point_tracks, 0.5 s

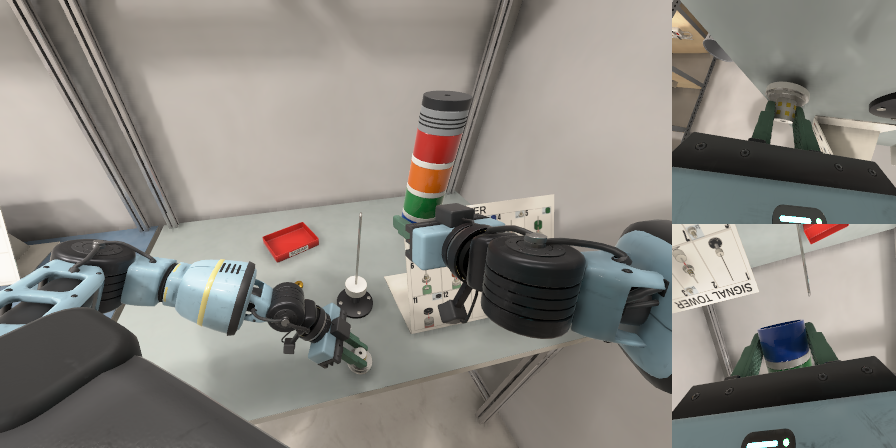R 134 -6 435, -19 -28 94, -98 13 -16, 55. L 54 286 580, 72 61 33, 14 -60 79, 24. Base. Head 25 37. Camera 621, 0 -80 -61
0: (463.7, 246.3, 0.322)
1: (437.6, 216.6, 0.441)
2: (395.1, 222.3, 0.429)
10: (319.3, 327.4, 0.539)
11: (360.4, 344.1, 0.597)
12: (359.0, 364.3, 0.562)
base: (0.000, 0.000, 0.000)
head: (0.435, 0.650)

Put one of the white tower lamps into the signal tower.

0: (463.9, 246.1, 0.322)
1: (435.0, 216.7, 0.439)
2: (398.1, 221.7, 0.429)
10: (314.7, 293.3, 0.502)
11: (358.6, 319.2, 0.551)
12: (358.1, 328.0, 0.535)
head: (0.432, 0.650)
